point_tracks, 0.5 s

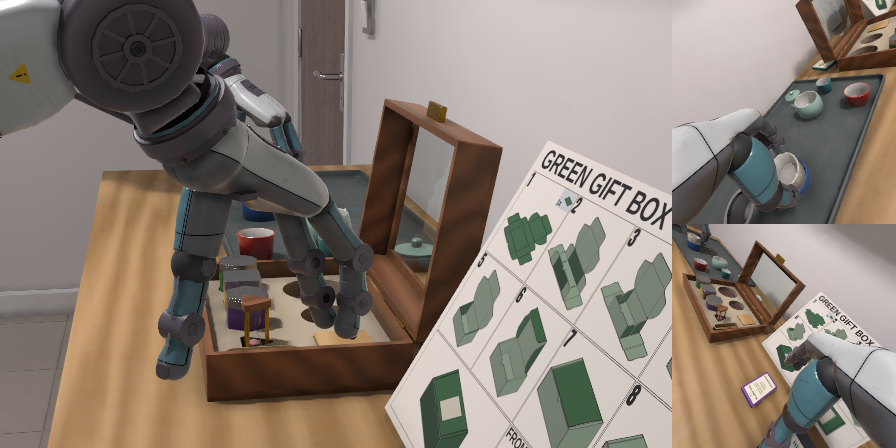R -56 78 715, -2 97 25, 74 -16 65, 119, tips 21 -14 152, 30 130 154, 6 130 155. L -127 -80 1646, 0 97 24, -94 -8 34, 53, tips 22 -20 153, 30 -93 154, 6 -94 154. Base. Camera 423, 1 -97 -26
0: (257.1, 167.4, 0.685)
1: (176.4, 353.7, 0.670)
2: (329.7, 309.5, 0.760)
3: (0.021, -0.014, 0.152)
4: (0.030, 0.130, 0.154)
5: (0.006, 0.130, 0.155)
10: (257.0, 103.0, 1.617)
11: (238.7, 173.6, 1.658)
12: (278.9, 176.4, 1.633)
13: (0.022, -0.020, 0.153)
14: (0.030, -0.093, 0.154)
15: (0.006, -0.094, 0.154)
base: (0.000, 0.000, 0.000)

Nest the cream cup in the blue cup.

0: (257.3, 167.7, 0.685)
1: (176.6, 354.0, 0.670)
2: (329.9, 309.8, 0.760)
3: (0.021, -0.013, 0.152)
10: (257.6, 105.4, 1.618)
11: (243.3, 176.3, 1.657)
12: (275.3, 178.5, 1.637)
13: (0.022, -0.030, 0.152)
14: (0.030, -0.087, 0.153)
15: (0.006, -0.091, 0.153)
